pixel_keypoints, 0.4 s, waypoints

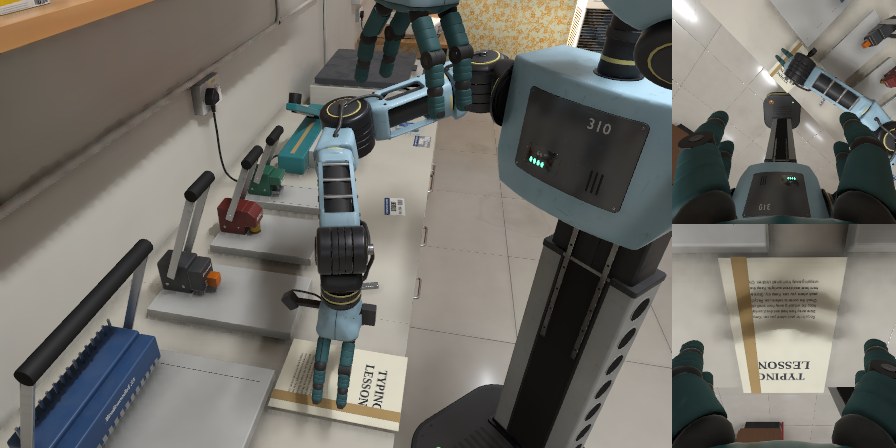R 8 219 804, 0 83 56, 21 -54 81, 112, tips 19 -85 120, 19 85 120, -19 85 120, -19 -85 120. L 81 -155 549, 0 83 56, -54 -47 70, 112, tips 19 66 131, 19 -66 131, -19 -66 131, -19 66 131. Camera 690, 0 -83 -56

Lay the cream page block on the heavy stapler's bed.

R503658538i500501500m500501500r500500500 L581124499537269500613317500
